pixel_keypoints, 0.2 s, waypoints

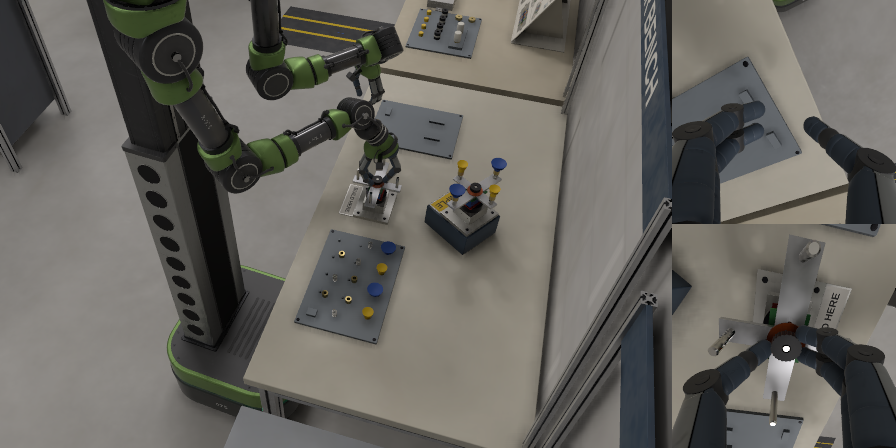R 116 -125 1760, -1 65 76, -100 -2 0, 21, tips 0 -19 146, 12 19 147, -12 19 147. L 91 -390 1976, -1 64 77, -66 -58 48, 36, tips 0 27 145, 12 -26 147, -12 -26 146. Base. Camera 1374, 1 -65 -76

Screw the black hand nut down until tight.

R544383501546431501537431501t500513495i500489496m500489496 L530260500523303499534314501t500500500i500500500m500500500 B500500500
